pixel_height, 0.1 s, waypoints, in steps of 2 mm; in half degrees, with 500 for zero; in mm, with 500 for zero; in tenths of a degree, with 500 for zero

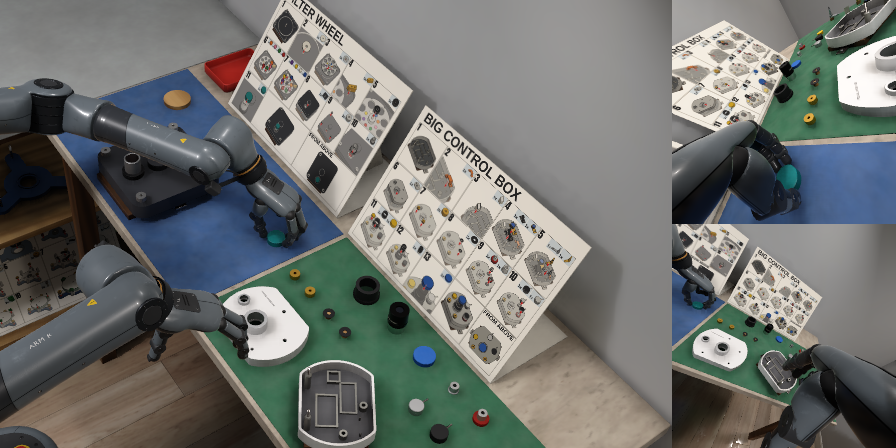R -115 1084 811, 0 100 0, 94 0 35, 96, tips 17 -13 122, 29 106 123, 6 107 125, -18 107 121. L -12 1300 1241, 0 100 0, -96 0 28, 32, tips 17 -22 124, 26 -70 125, 6 -70 125, -13 -41 67. Base. Camera 2180, 6 71 70, 100 -8 0

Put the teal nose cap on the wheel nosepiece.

R194343548 L275234440500500500484t500495499i500503499m500502499r500500498 B500500500
